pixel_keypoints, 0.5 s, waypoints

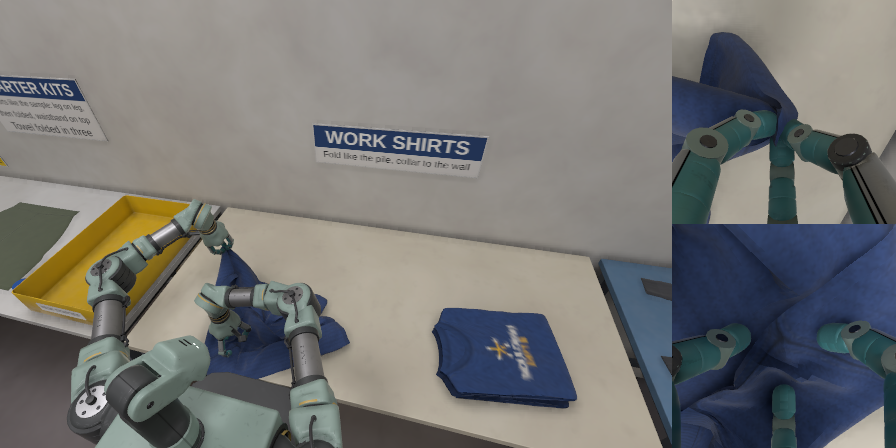R -338 388 1128, 5 75 66, -93 27 -24, 52, tips 0 -34 146, 30 17 146, -30 17 147. L -407 83 1257, 7 47 88, -53 -73 44, 0, tips 0 4 147, 12 -6 149, -6 -5 148. Base. Camera 1045, -4 -75 -66

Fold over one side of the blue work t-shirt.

R388647504407672503388681505t500500500i500500500m500500500 L376510500387527502391537498t500484490i478512486m519513486 B500500500
